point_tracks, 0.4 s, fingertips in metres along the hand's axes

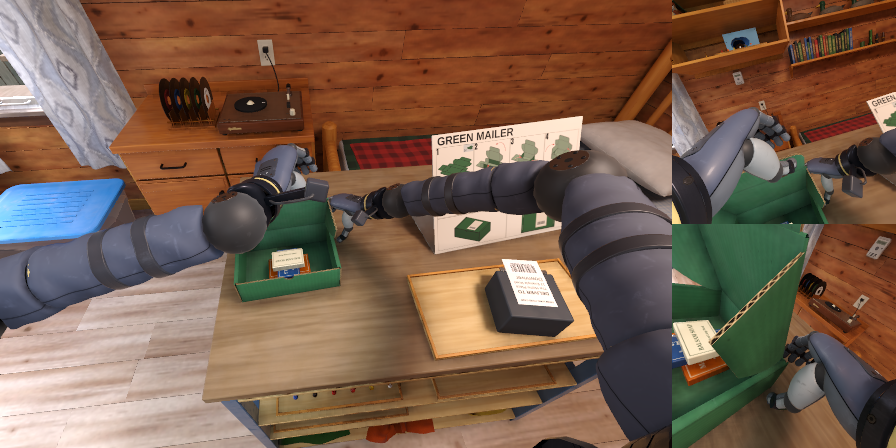R -14 10 797, -36 65 67, -66 -68 31, 60, tips 15 9 124, 21 85 125, 3 85 125, -13 85 122, -28 87 109. L -45 -82 554, 40 12 91, 17 96 -20, 28, tips 15 -26 124, 21 -69 125, 4 -68 125, -12 -69 121, -28 -71 109. Base. Head -12 46. Camera 631, 0 -69 -72
0: (347.3, 194.6, 0.717)
1: (339.8, 237.7, 0.785)
2: (319.8, 216.6, 0.810)
3 thumb: (0.015, 0.009, 0.124)
4 index: (0.021, 0.085, 0.125)
5 middle: (0.003, 0.085, 0.125)
6 ring: (-0.013, 0.085, 0.122)
7 little: (-0.028, 0.087, 0.109)
10: (271.2, 157.3, 0.445)
11: (312.2, 190.6, 0.549)
12: (308.2, 166.1, 0.558)
13 thumb: (0.015, -0.026, 0.124)
14 index: (0.021, -0.069, 0.125)
15 middle: (0.004, -0.068, 0.125)
16 ring: (-0.012, -0.069, 0.121)
17 little: (-0.028, -0.071, 0.109)
base: (0.000, 0.000, 0.000)
head: (-0.218, 0.803)

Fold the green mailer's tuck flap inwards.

0: (348.0, 194.6, 0.716)
1: (340.4, 237.6, 0.784)
2: (320.3, 216.4, 0.809)
6 ring: (-0.012, 0.085, 0.121)
7 little: (-0.028, 0.086, 0.109)
10: (271.9, 157.4, 0.443)
11: (312.8, 190.6, 0.548)
12: (308.9, 166.0, 0.557)
13 thumb: (0.015, -0.025, 0.124)
